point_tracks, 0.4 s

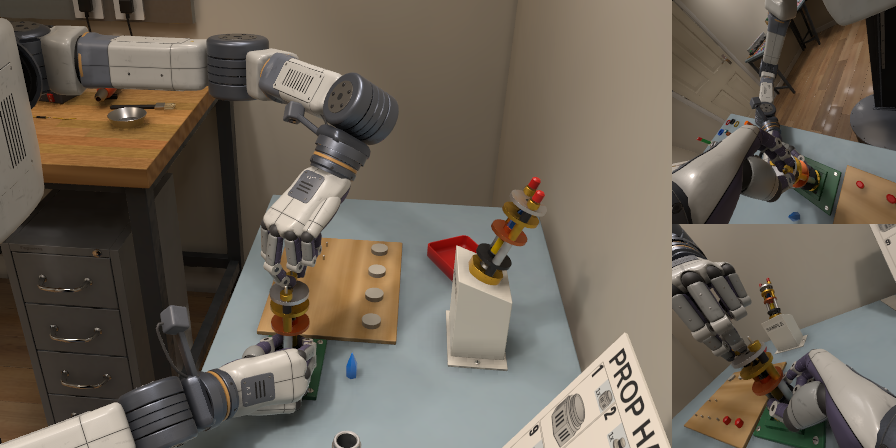R -60 160 949, 15 -15 98, 99 -4 -16, 7, tips 22 31 124, 17 63 125, 6 43 72, -10 40 64, -21 39 58. L -56 60 922, -1 87 49, 70 -34 63, 6, tips 15 -37 124, 24 -57 125, 6 -58 125, -10 -41 63, -21 -39 57. Base. Camera 1475, 1 -87 -50
0: (267.2, 377.4, 0.832)
1: (279.2, 344.9, 0.951)
2: (299.6, 344.6, 0.947)
3: (0.022, 0.031, 0.124)
4: (0.017, 0.063, 0.125)
5: (0.006, 0.043, 0.072)
6: (-0.010, 0.040, 0.064)
7: (-0.021, 0.039, 0.058)
10: (289.7, 185.7, 0.864)
11: (298.8, 266.5, 0.930)
12: (284.0, 274.2, 0.914)
13: (0.015, -0.037, 0.124)
14: (0.024, -0.057, 0.125)
15: (0.006, -0.058, 0.125)
16: (-0.010, -0.041, 0.063)
17: (-0.021, -0.039, 0.057)
base: (0.000, 0.000, 0.000)

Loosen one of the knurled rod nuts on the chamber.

0: (268.4, 384.5, 0.838)
1: (279.0, 352.7, 0.958)
2: (299.9, 352.6, 0.954)
3: (0.015, 0.030, 0.124)
4: (0.015, 0.063, 0.125)
10: (289.6, 186.3, 0.865)
11: (292.8, 266.9, 0.931)
12: (291.8, 275.3, 0.914)
13: (0.016, -0.047, 0.121)
14: (0.023, -0.053, 0.124)
15: (0.006, -0.052, 0.123)
16: (-0.010, -0.041, 0.059)
17: (-0.021, -0.039, 0.054)
